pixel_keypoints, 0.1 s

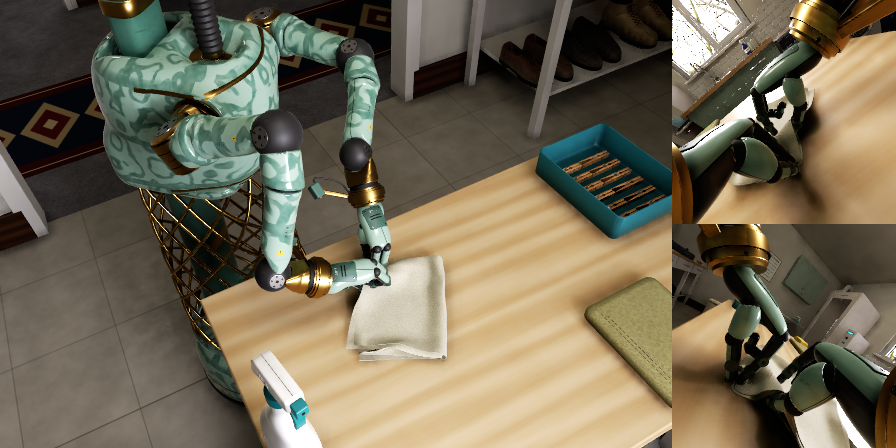R 70 103 1020, 47 39 79, 88 -31 -37, 9, tips 13 24 105, 13 54 106, 5 37 63. L 63 76 1061, -4 77 64, -48 -57 66, 0, tips 13 -32 105, 14 -43 105, 5 -38 53. Camera 1626, -6 -68 -73

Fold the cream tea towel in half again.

R506552500532590499544585501t500504500i501493500m500500500 L539484502t502478490i504520490m500500500
